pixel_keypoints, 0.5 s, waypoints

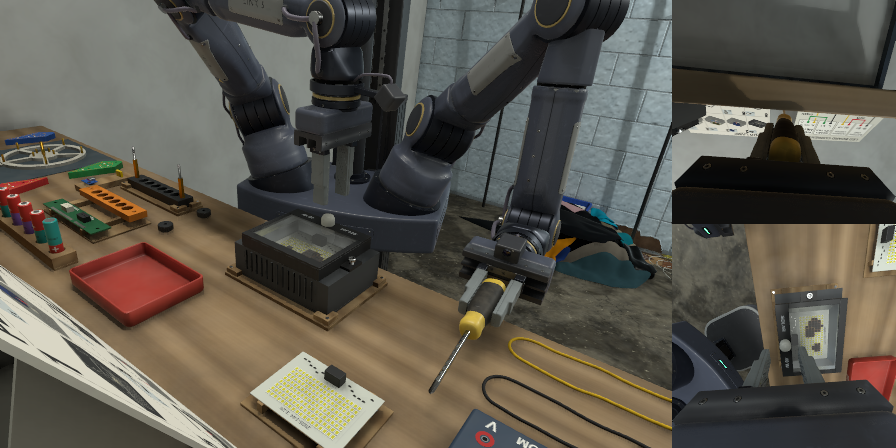R -6 -47 639, -5 90 44, -61 32 -72, 39. L 177 102 543, -57 43 -70, 82 28 -49, 29. Base. Camera 1163, 5 -90 -43

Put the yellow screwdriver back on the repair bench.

R499322500 L669577519648656534631646508 B500500500
